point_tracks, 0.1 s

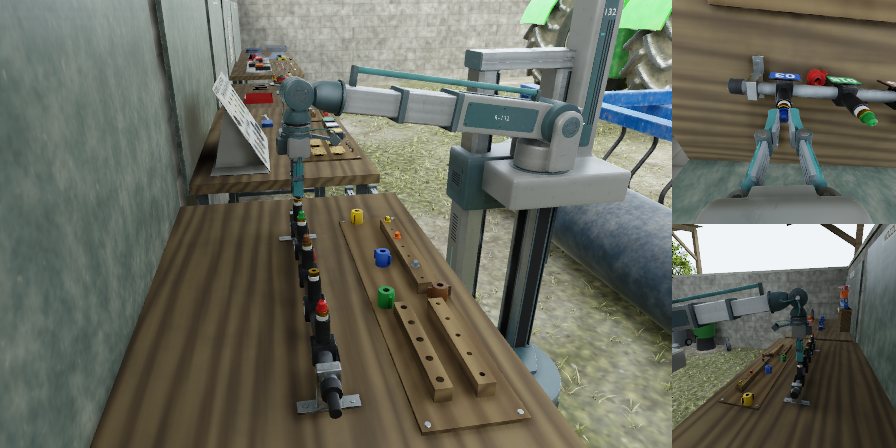R -95 -86 1160, -3 91 41, 26 40 -88, 11. Camera 568, -1 -91 -41
0: (295.8, 139.5, 1.111)
1: (294.8, 185.6, 1.174)
2: (297.3, 189.9, 1.146)

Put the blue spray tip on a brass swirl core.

0: (295.8, 141.4, 1.113)
1: (295.1, 187.5, 1.175)
2: (297.3, 191.4, 1.149)
